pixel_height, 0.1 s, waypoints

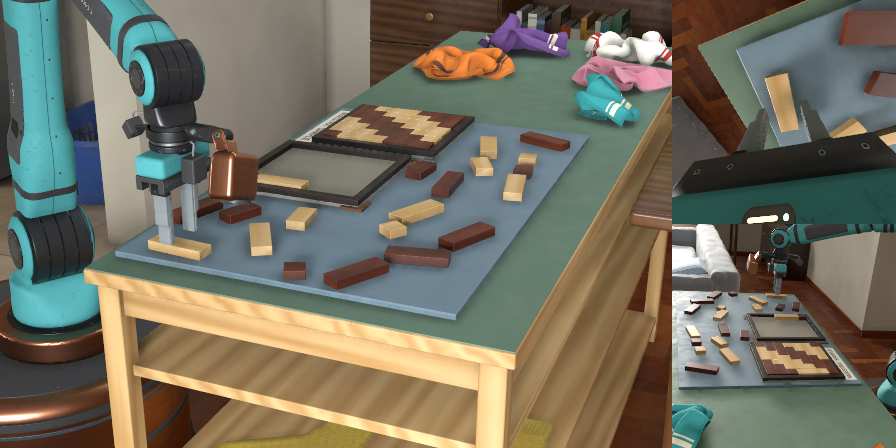R -228 568 1379, 0 100 0, 48 0 88, 45. Camera 612, 0 38 93, 100 1 0

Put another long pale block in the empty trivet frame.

R178235032500499500500
